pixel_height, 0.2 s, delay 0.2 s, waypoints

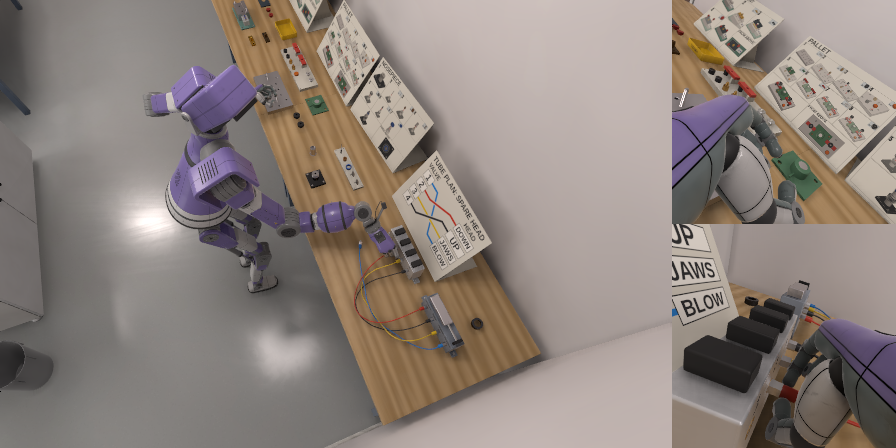R 262 1476 625, 42 90 -13, 35 -29 -89, 7, tips 18 31 106, 18 60 108, 6 45 63, -10 43 56. L -241 1368 1328, 90 44 -9, -10 2 -99, 16, tips 17 -25 106, 17 -69 108, 6 -43 74, -10 -40 66. Base. Camera 1514, 2 89 45, 100 -2 0

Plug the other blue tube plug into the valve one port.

R387248063500500500510t499494500i499508499m500499510r500498509 L276098146500500500501t500501500i501500500m500500499r500500499 B500500500
